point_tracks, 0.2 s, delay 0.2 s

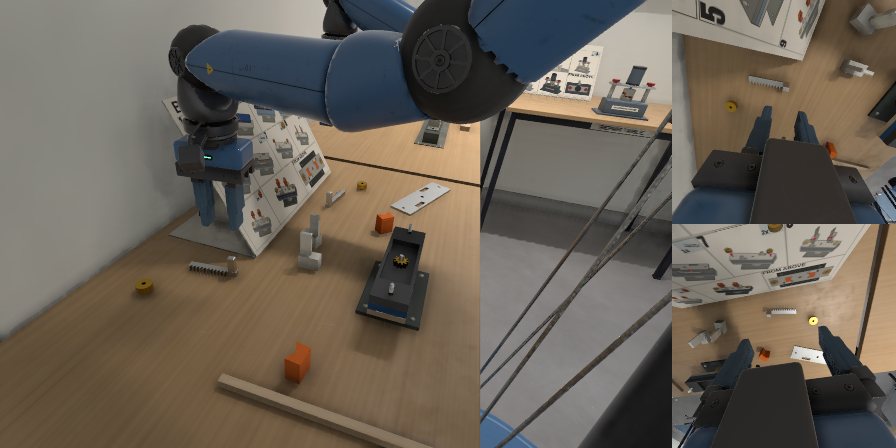R -3 -238 809, -6 85 52, 30 -48 82, 94. L -173 -10 572, -6 85 53, 98 15 -12, 35. Base. Camera 426, 6 -85 -52
0: (337.3, 51.9, 0.746)
1: (325.0, 119.4, 0.762)
2: (341.3, 106.5, 0.856)
10: (212.4, 140.7, 0.508)
11: (238.2, 219.2, 0.568)
12: (204.4, 214.0, 0.575)
base: (0.000, 0.000, 0.000)

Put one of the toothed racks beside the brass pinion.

0: (335.8, 72.3, 0.766)
1: (323.9, 137.6, 0.782)
2: (340.0, 123.1, 0.876)
10: (215.1, 166.6, 0.528)
11: (239.7, 239.7, 0.588)
12: (207.0, 234.4, 0.595)
